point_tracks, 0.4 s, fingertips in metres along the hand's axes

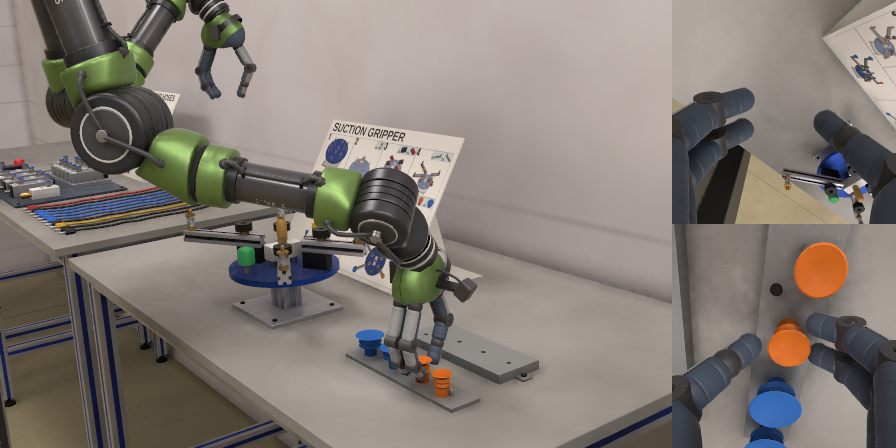R 116 181 1108, 5 97 25, -65 22 -73, 30, tips 0 -24 145, 12 23 147, -12 23 147. L -222 -274 1699, 5 97 24, 96 2 -28, 40, tips 0 29 146, 12 -28 147, -12 -28 147. Base. Camera 490, -5 -97 -25
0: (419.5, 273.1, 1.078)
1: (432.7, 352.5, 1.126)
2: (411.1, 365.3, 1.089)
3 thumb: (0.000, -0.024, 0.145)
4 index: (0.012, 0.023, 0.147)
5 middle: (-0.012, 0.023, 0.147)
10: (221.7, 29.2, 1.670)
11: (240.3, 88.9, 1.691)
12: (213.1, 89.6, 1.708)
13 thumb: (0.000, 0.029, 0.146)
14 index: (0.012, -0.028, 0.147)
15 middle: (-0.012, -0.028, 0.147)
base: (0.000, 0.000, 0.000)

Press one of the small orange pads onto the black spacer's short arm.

0: (419.4, 276.1, 1.079)
1: (429.9, 357.0, 1.122)
2: (414.2, 366.5, 1.095)
3 thumb: (0.000, -0.018, 0.145)
4 index: (0.012, 0.015, 0.147)
5 middle: (-0.012, 0.015, 0.147)
10: (221.6, 29.2, 1.670)
11: (240.2, 88.9, 1.691)
12: (212.9, 89.7, 1.708)
13 thumb: (0.000, 0.030, 0.146)
15 middle: (-0.012, -0.029, 0.147)
